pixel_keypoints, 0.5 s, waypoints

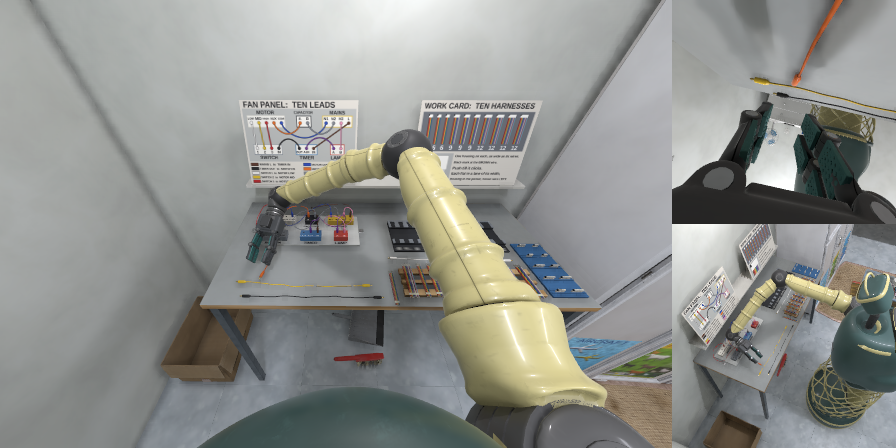R -252 110 740, -20 90 -39, 97 14 -17, 40. Base. Head -18 40. Camera 638, 0 -77 -64

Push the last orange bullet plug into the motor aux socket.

R435502507415549506432553506 B500500500
